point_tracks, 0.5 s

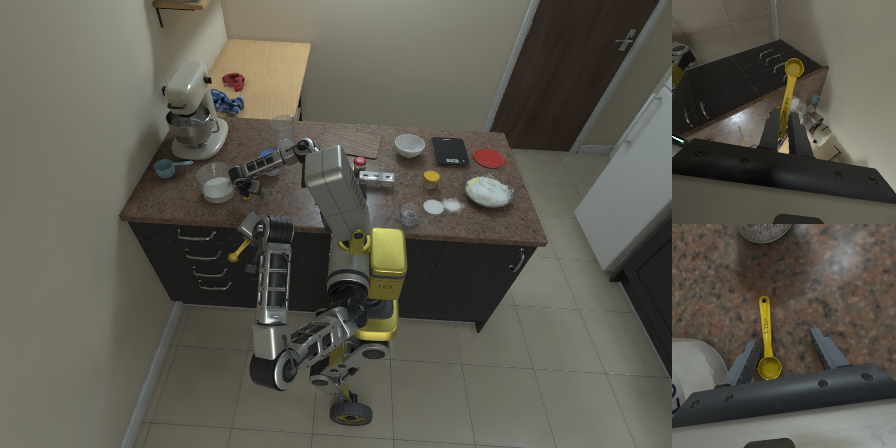R -367 -137 1715, 10 25 96, 96 22 -16, 71. L -224 39 1011, -47 12 88, -71 -64 -29, 13. Base. Camera 1213, 3 -67 -74
0: (243.9, 182.9, 1.600)
1: (243.5, 190.3, 1.723)
2: (262.3, 194.6, 1.708)
10: (263.9, 233.3, 0.906)
11: (245.1, 233.7, 1.006)
12: (254.9, 241.6, 1.016)
base: (0.000, 0.000, 0.000)

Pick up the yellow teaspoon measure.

0: (244.2, 183.2, 1.601)
1: (246.3, 191.2, 1.721)
2: (259.6, 194.3, 1.711)
10: (263.9, 233.4, 0.906)
11: (247.0, 235.3, 1.008)
12: (253.0, 240.1, 1.014)
